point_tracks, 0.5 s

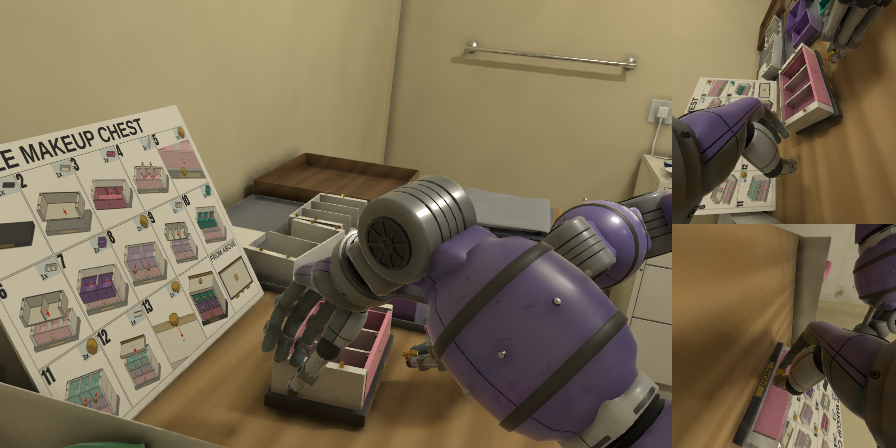R 96 151 773, -85 37 37, -27 29 -92, 2, tips 16 34 124, 16 58 125, 6 45 62, -10 43 56. L -38 138 648, -50 84 22, 15 33 -93, 36, tips 15 -21 124, 21 -73 125, 4 -72 125, -13 -72 121. Base. Camera 426, 9 -94 -32
0: (517.5, 321.2, 0.728)
1: (420.0, 349.7, 0.783)
2: (417.0, 358.8, 0.762)
3: (0.016, 0.034, 0.124)
4: (0.016, 0.058, 0.125)
5: (0.006, 0.045, 0.062)
6: (-0.010, 0.043, 0.056)
10: (358.1, 263.7, 0.622)
11: (298.1, 381.9, 0.622)
12: (292.9, 351.3, 0.674)
13: (0.015, -0.021, 0.124)
14: (0.021, -0.073, 0.125)
15: (0.004, -0.072, 0.125)
16: (-0.013, -0.072, 0.121)
base: (0.000, 0.000, 0.000)

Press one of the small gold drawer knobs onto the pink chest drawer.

0: (508.3, 318.5, 0.732)
1: (411.4, 349.8, 0.783)
2: (409.1, 358.3, 0.764)
3: (0.016, 0.048, 0.120)
4: (0.018, 0.044, 0.119)
5: (0.006, 0.045, 0.063)
10: (358.1, 263.6, 0.622)
11: (298.2, 381.9, 0.622)
12: (292.9, 351.2, 0.674)
